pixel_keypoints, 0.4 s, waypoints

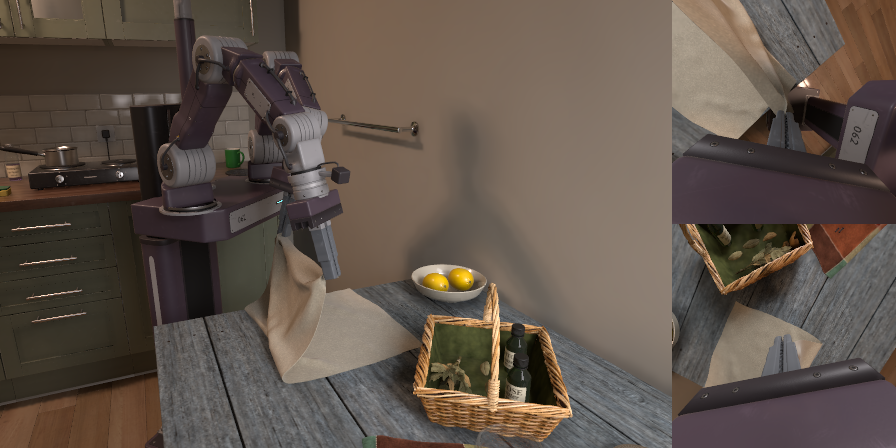R -8 88 870, 24 96 15, -46 25 -85, 3. L -123 16 1125, -24 94 24, -85 -33 41, 2. Camera 1297, -1 -96 -27

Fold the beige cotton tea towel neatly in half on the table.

R513524555532607553527615549 L479475537471543537477546539
